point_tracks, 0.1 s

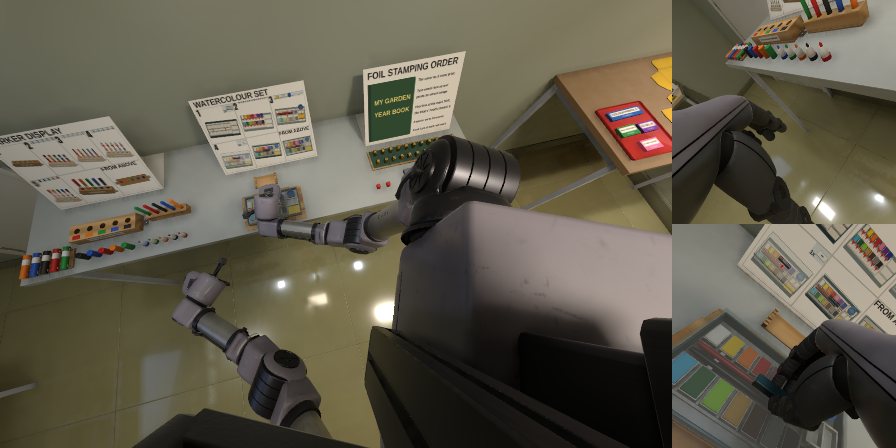R -263 -85 918, 0 32 95, -29 -91 30, 7, tips 15 35 124, 21 58 125, 5 57 125, -12 42 56, -28 40 51. L -449 204 805, 0 31 95, 98 18 -6, 96, tips 15 12 123, 26 -105 124, 5 -106 125, -16 -106 122, -40 -102 103. Base. Camera 888, 0 -31 -95
0: (261.7, 188.7, 0.804)
1: (271.4, 205.1, 0.914)
2: (270.0, 199.3, 0.922)
3: (0.015, 0.035, 0.124)
4: (0.021, 0.058, 0.125)
5: (0.005, 0.057, 0.125)
6: (-0.012, 0.042, 0.056)
7: (-0.028, 0.040, 0.051)
10: (189.3, 276.9, 0.691)
11: (225.3, 282.9, 0.801)
12: (194.7, 276.6, 0.808)
13: (0.015, 0.012, 0.123)
14: (0.026, -0.105, 0.124)
15: (0.005, -0.106, 0.125)
16: (-0.016, -0.106, 0.122)
17: (-0.040, -0.102, 0.103)
base: (0.000, 0.000, 0.000)

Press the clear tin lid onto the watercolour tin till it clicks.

0: (262.2, 188.9, 0.806)
1: (271.6, 204.5, 0.917)
2: (270.6, 200.3, 0.923)
3: (0.017, 0.051, 0.119)
4: (0.020, 0.049, 0.122)
5: (0.005, 0.050, 0.122)
7: (-0.027, 0.040, 0.051)
10: (189.4, 276.8, 0.691)
11: (225.4, 282.9, 0.801)
12: (194.8, 276.6, 0.808)
